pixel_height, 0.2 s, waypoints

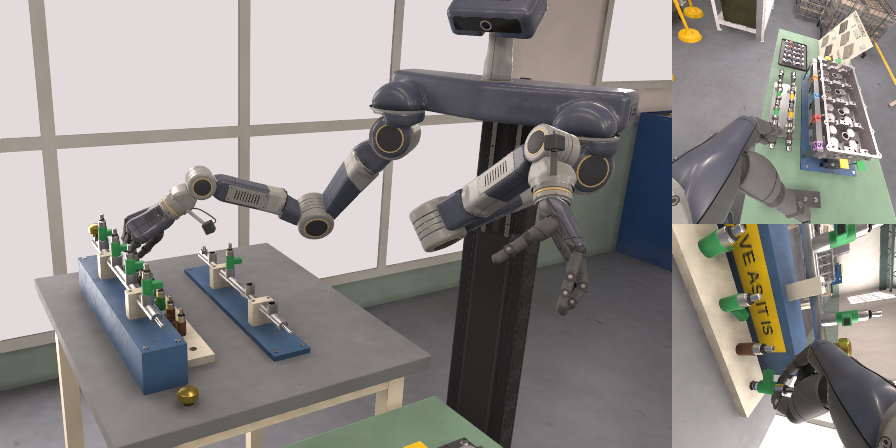R -449 575 1481, -44 82 36, -63 0 -77, 4, tips 15 32 124, 16 59 124, 6 44 70, -10 40 62, -21 39 56. L 310 375 932, -64 68 -36, -72 -36 59, 96, tips 15 12 123, 21 -106 124, 4 -106 125, -13 -107 122, -28 -104 102. Base. Camera 647, 1 31 95, 100 -4 0

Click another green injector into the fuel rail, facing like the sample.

R135241107500472500496t501506498i501494498m500500497r500500497l500501498 L530278273500500500500 B500500500
